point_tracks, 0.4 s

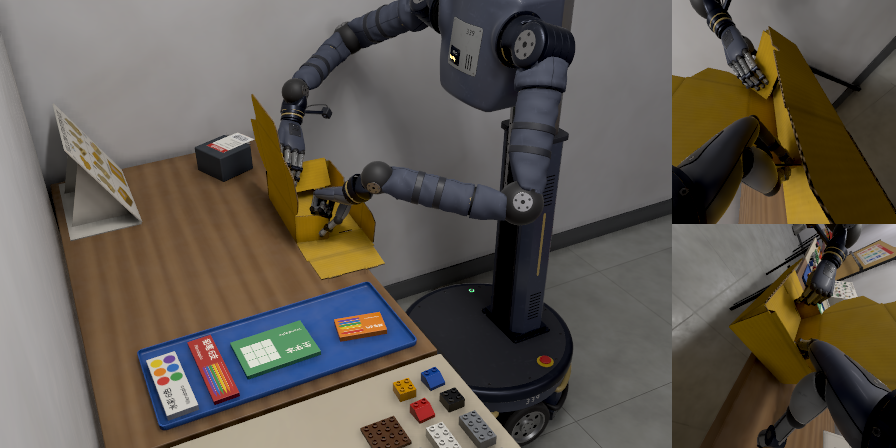R -136 -136 1943, -37 86 36, 31 48 -82, 96, tips 16 -22 117, 21 118 118, 4 116 119, -12 117 116, -28 114 95. L -34 13 1732, -43 85 31, 50 51 -70, 0, tips 8 -32 121, 19 -40 121, 6 -45 62, -11 -43 56, -22 -42 51. Base. Camera 1733, -5 -85 -52
0: (300.1, 132.0, 1.900)
1: (278.9, 163.4, 1.991)
2: (289.9, 181.7, 1.896)
3: (0.016, -0.022, 0.117)
4: (0.021, 0.118, 0.118)
5: (0.004, 0.116, 0.119)
6: (-0.012, 0.117, 0.116)
7: (-0.028, 0.114, 0.095)
10: (342.7, 185.0, 1.696)
11: (322.8, 230.6, 1.725)
12: (318.8, 226.3, 1.739)
13: (0.008, -0.032, 0.121)
14: (0.019, -0.040, 0.121)
15: (0.006, -0.045, 0.062)
16: (-0.011, -0.043, 0.056)
17: (-0.022, -0.042, 0.051)
base: (0.000, 0.000, 0.000)

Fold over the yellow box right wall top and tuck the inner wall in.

0: (295.0, 133.0, 1.906)
1: (276.5, 165.1, 2.000)
2: (288.0, 183.2, 1.905)
4: (0.021, 0.109, 0.121)
6: (-0.013, 0.117, 0.116)
7: (-0.028, 0.113, 0.096)
10: (342.5, 189.8, 1.702)
11: (323.5, 235.3, 1.733)
12: (319.5, 231.0, 1.747)
13: (0.019, -0.063, 0.108)
14: (0.024, -0.013, 0.102)
15: (0.006, -0.045, 0.063)
17: (-0.022, -0.042, 0.050)
